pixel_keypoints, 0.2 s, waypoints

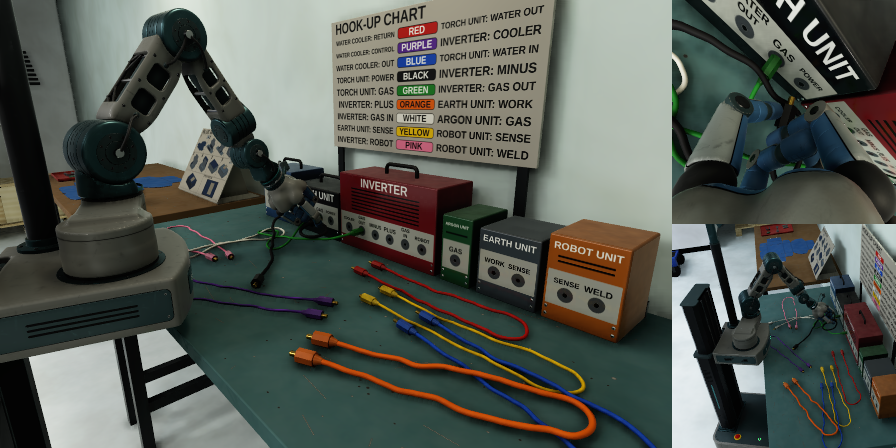R -65 -10 1183, 54 60 59, 61 21 -77, 18, tips 0 -15 155, -14 0 124, 0 22 159, 24 0 96. Base. Camera 391, -2 -96 -28

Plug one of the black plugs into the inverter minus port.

R452453517478494506481496514t500506497i499500498m500488495r500500503 B500500500
